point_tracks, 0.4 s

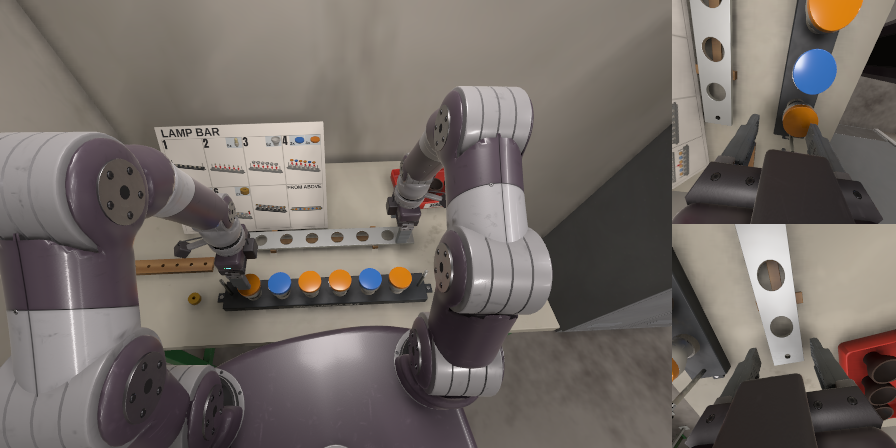R 172 7 807, 0 55 83, -5 -83 55, 71. L -211 106 687, 0 56 83, 5 82 -56, 68. Base. Camera 739, 0 -56 -83
0: (406.8, 198.4, 0.707)
1: (400.6, 240.1, 0.782)
2: (395.1, 212.0, 0.832)
10: (228.9, 242.4, 0.588)
11: (242.0, 286.5, 0.662)
12: (246.7, 252.1, 0.712)
base: (0.000, 0.000, 0.000)

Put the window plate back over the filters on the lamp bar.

0: (406.7, 198.1, 0.708)
1: (400.5, 239.9, 0.782)
2: (395.0, 211.8, 0.833)
10: (230.9, 210.8, 0.650)
11: (242.6, 255.0, 0.723)
12: (247.0, 224.3, 0.774)
